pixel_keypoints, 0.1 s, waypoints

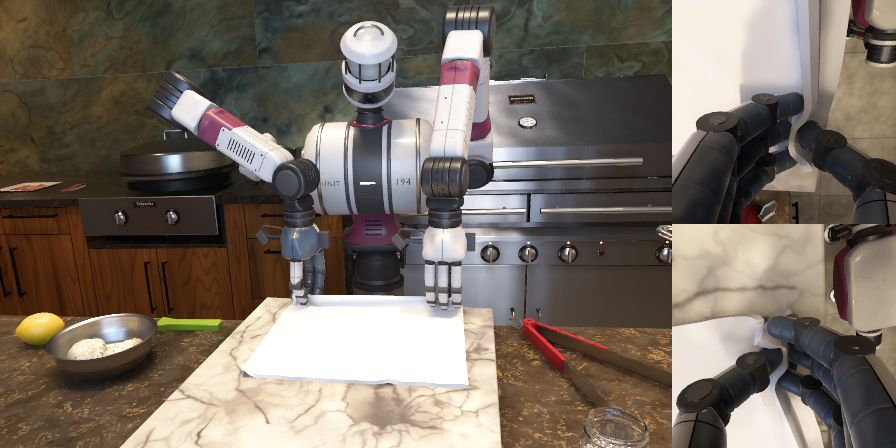R -61 140 1065, 6 96 26, 29 -27 92, 1, tips 0 -10 145, 23 -2 144, 0 9 148, -23 1 145. L 203 144 996, 4 98 22, 29 -22 93, 2, tips 0 19 144, 23 5 144, 0 -1 146, -23 6 143. Camera 436, -5 -97 -24

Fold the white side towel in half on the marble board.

R463516496467603498469599493t500515492i500498499m500488495r500496498 L607518495608609494606613499t500487495i500503498m500509496r500501500
